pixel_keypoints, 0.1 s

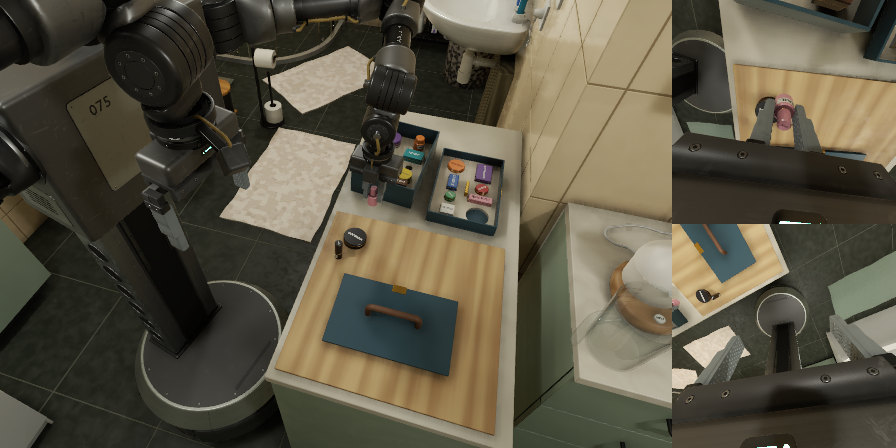R -159 -21 548, 0 64 77, -50 66 -56, 110. L 90 -71 1031, -1 65 76, 92 31 -25, 24. Camera 868, 0 -64 -77

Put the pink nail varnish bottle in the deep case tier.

R351363501 L540379531540438532532435526
